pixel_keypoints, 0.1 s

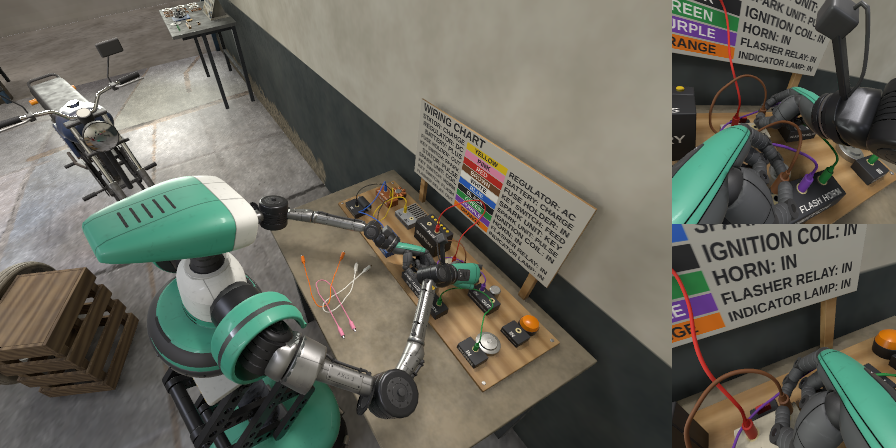R 409 135 1105, 24 0 97, 97 10 -24, 1, tips 17 35 106, 20 56 109, 6 45 62, -11 43 56, -22 42 50. L 276 170 1074, 30 94 -15, -95 28 -11, 0, tips 18 -35 106, 19 -55 108, 6 -45 63, -10 -43 56, -22 -42 51. Base. Camera 984, -8 -69 -72

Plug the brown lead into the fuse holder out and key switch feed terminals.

R631569500625561499628562501t501510495i500489494m500500500r500499500l501499501 L574525500583582499591577500t503483492i504518486m500500500r500501500l500500500
